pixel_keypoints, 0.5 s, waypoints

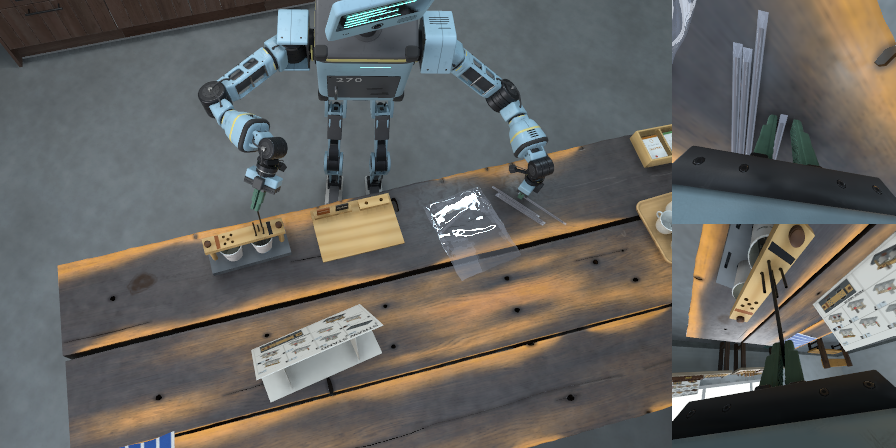R -263 -58 1824, -31 86 40, 90 41 -17, 5. L 739 -120 2202, 0 40 92, 64 -71 31, 21. Base. Camera 2741, 0 -40 -92

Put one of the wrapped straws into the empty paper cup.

R431435529420481528424483529 L694432500686450499683457501
